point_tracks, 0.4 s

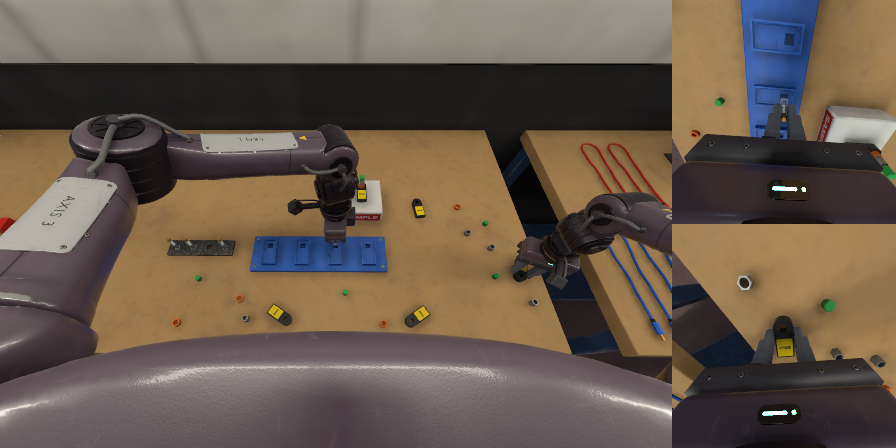R 493 124 718, 0 50 86, -92 -34 20, 27. L -2 31 702, 0 50 86, 0 -86 50, 8. Base. Head 0 60. Camera 702, 0 -50 -86
0: (552.9, 251.2, 0.614)
1: (531.0, 273.4, 0.713)
2: (512.1, 266.7, 0.723)
10: (334.4, 209.4, 0.598)
11: (334.4, 230.1, 0.709)
12: (334.4, 239.8, 0.695)
base: (0.000, 0.000, 0.000)
head: (0.001, 1.039)

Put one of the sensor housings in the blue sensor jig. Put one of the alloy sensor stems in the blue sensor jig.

0: (552.7, 251.3, 0.615)
1: (525.4, 271.6, 0.716)
2: (517.4, 268.7, 0.720)
10: (334.4, 211.5, 0.604)
11: (334.5, 233.0, 0.713)
12: (334.4, 239.8, 0.703)
head: (0.003, 1.038)
